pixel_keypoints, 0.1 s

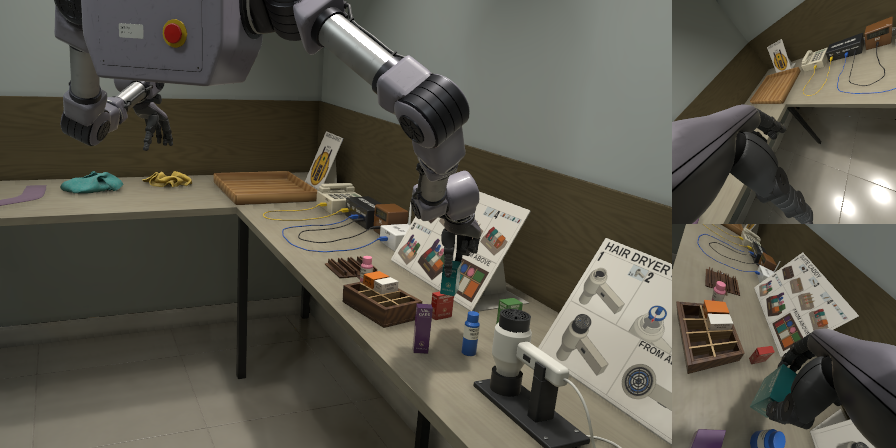R 259 96 1475, -5 96 27, 34 -24 91, 45, tips 14 16 124, 23 76 125, 5 76 125, -12 42 56, -28 40 51. L -542 -242 1980, -5 96 27, -31 25 -92, 96, tips 15 12 123, 26 -105 124, 5 -106 125, -16 -106 122, -40 -102 103. Base. Camera 668, 5 -96 -28

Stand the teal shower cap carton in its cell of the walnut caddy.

R611478512602557517608549507t504536489i499482496m500481494r500500500l500500500 L321320500311384500332376500 B500500500
